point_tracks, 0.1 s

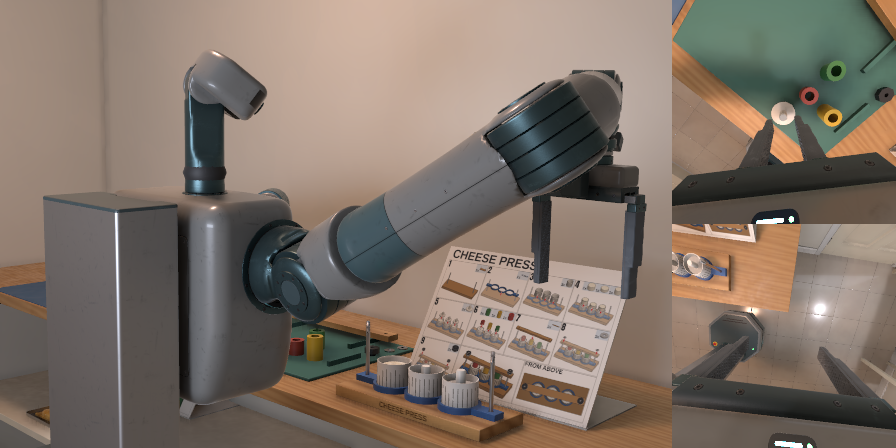R 347 81 1338, -1 99 14, 70 11 -71, 128. L -143 216 2081, -1 99 13, 99 0 11, 40. Base. Camera 592, 1 -99 -14
0: (586.5, 195.7, 1.321)
1: (537.7, 273.0, 1.390)
2: (630.5, 288.9, 1.285)
10: (269.8, 268.0, 2.065)
11: (283.4, 321.8, 2.084)
12: (256.0, 322.3, 2.078)
base: (0.000, 0.000, 0.000)

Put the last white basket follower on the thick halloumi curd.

0: (586.7, 195.9, 1.321)
1: (537.9, 273.2, 1.390)
2: (630.8, 289.1, 1.285)
10: (269.7, 270.7, 2.066)
11: (283.2, 324.4, 2.086)
12: (255.8, 324.8, 2.079)
